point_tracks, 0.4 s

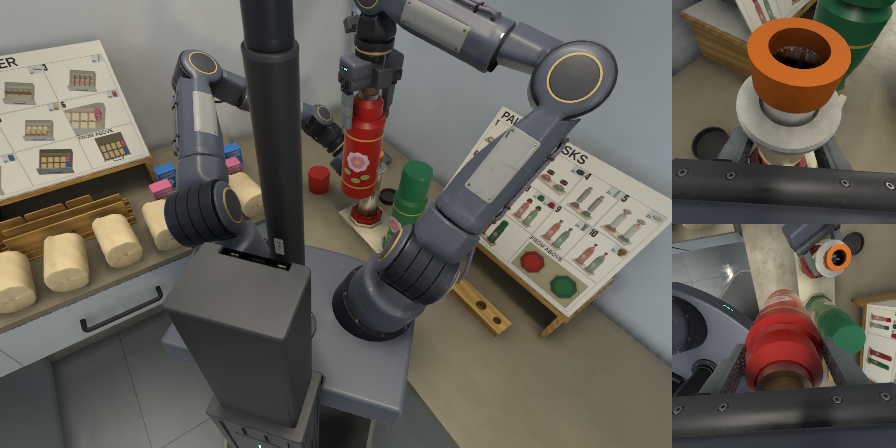R 60 -216 731, -4 68 73, 86 -35 37, 78. L 101 -118 1025, 68 71 19, -48 63 -61, 55. Base. Camera 819, 4 -68 -73
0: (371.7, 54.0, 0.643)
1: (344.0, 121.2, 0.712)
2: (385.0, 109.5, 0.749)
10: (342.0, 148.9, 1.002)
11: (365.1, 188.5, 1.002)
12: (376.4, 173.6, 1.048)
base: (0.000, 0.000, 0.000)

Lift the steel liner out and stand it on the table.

0: (371.7, 53.7, 0.643)
1: (346.7, 120.3, 0.714)
2: (382.6, 110.0, 0.746)
10: (342.3, 143.3, 0.989)
11: (366.7, 182.2, 0.992)
12: (376.3, 169.6, 1.031)
